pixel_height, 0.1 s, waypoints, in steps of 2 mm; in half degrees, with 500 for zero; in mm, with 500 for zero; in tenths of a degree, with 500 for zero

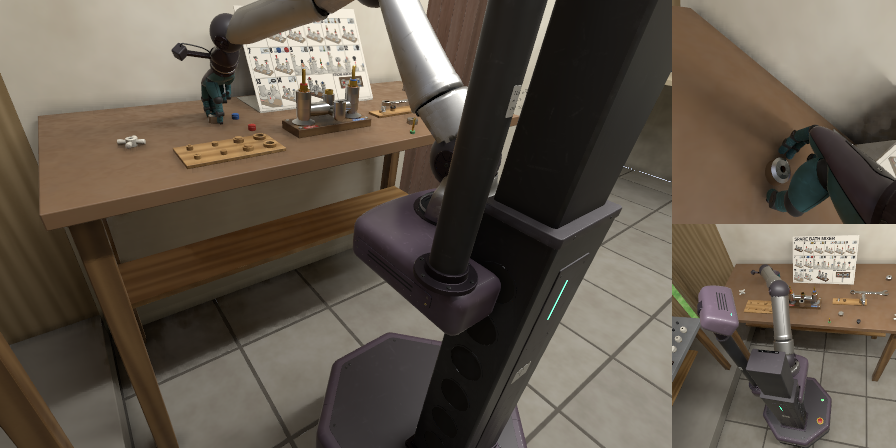R -308 295 987, 0 100 0, -55 0 83, 52, tips 15 14 124, 24 80 125, 7 81 125, -10 40 66, -22 39 60. Base. Camera 1151, 3 53 85, 100 -5 0

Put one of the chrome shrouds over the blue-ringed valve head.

R215115428500500500494t500505500i500495500m500495500r500500500l500500500 B500500500
